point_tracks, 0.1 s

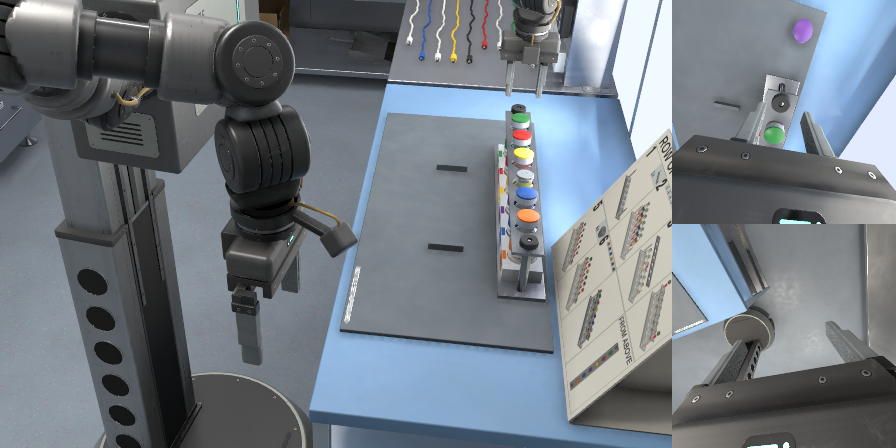R -69 99 893, 0 82 58, -28 55 -78, 110. L 387 -275 1694, 1 82 58, 99 8 -12, 50. Base. Camera 915, 0 -82 -58
0: (265.9, 224.1, 0.823)
1: (291.0, 277.9, 0.943)
2: (249.7, 355.1, 0.842)
10: (530.4, 34.0, 1.625)
11: (539.9, 90.3, 1.690)
12: (505.6, 88.2, 1.699)
base: (0.000, 0.000, 0.000)

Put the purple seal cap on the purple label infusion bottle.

0: (266.6, 223.9, 0.824)
1: (291.5, 277.8, 0.944)
2: (250.3, 354.9, 0.842)
10: (530.8, 31.7, 1.677)
11: (540.1, 86.3, 1.742)
12: (506.8, 84.4, 1.750)
